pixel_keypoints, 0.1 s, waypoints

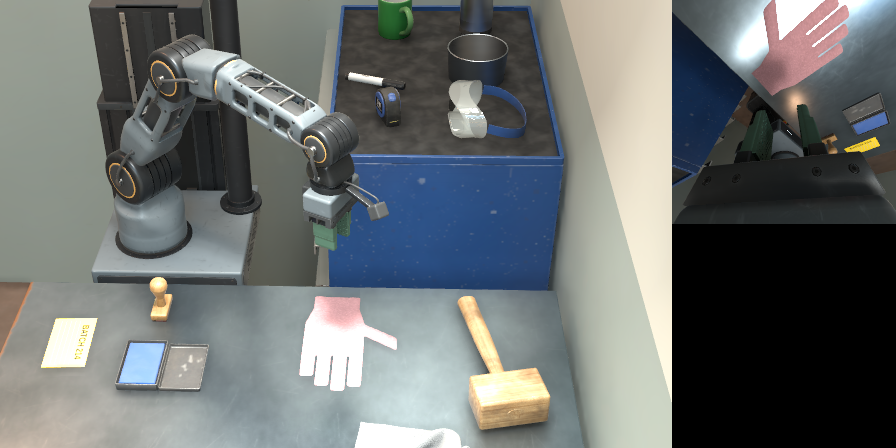R -6 17 1810, 2 80 60, -50 53 -68, 33. Camera 2098, -2 -80 -59

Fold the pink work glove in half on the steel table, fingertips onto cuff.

R494459501501531502491559500
